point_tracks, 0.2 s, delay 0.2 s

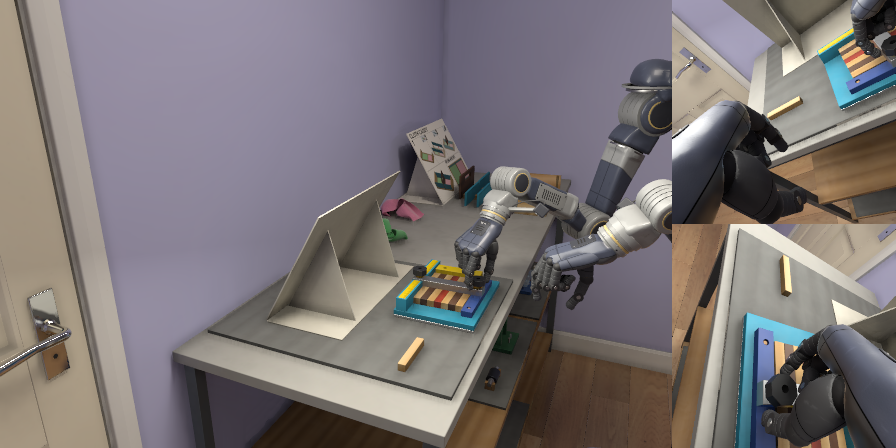R 321 128 1209, 3 94 33, -80 23 -56, 24, tips 15 20 125, 15 75 126, 7 43 68, -10 42 59, -22 41 54. L 393 133 966, -13 92 36, 95 22 -22, 26, tips 15 -19 124, 15 -75 125, 7 -44 74, -10 -40 66, -22 -39 59. Base. Camera 596, -4 -95 -32
0: (480.4, 230.0, 1.169)
1: (483.7, 277.2, 1.221)
2: (471.0, 282.8, 1.197)
3: (0.015, 0.020, 0.125)
4: (0.015, 0.075, 0.126)
5: (0.007, 0.043, 0.068)
6: (-0.010, 0.042, 0.059)
7: (-0.022, 0.041, 0.054)
10: (572.9, 236.1, 0.923)
11: (567.0, 300.3, 0.961)
12: (540.4, 293.9, 0.972)
13: (0.015, -0.019, 0.124)
14: (0.015, -0.075, 0.125)
15: (0.007, -0.044, 0.074)
16: (-0.010, -0.040, 0.066)
17: (-0.022, -0.039, 0.059)
base: (0.000, 0.000, 0.000)

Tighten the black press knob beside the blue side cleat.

0: (479.7, 229.2, 1.171)
1: (477.1, 275.8, 1.229)
2: (476.9, 283.6, 1.189)
4: (0.015, 0.074, 0.126)
5: (0.007, 0.043, 0.074)
6: (-0.010, 0.042, 0.063)
7: (-0.022, 0.040, 0.058)
10: (572.6, 236.1, 0.923)
11: (566.8, 300.2, 0.962)
12: (540.2, 293.9, 0.972)
14: (0.015, -0.076, 0.125)
17: (-0.021, -0.039, 0.059)
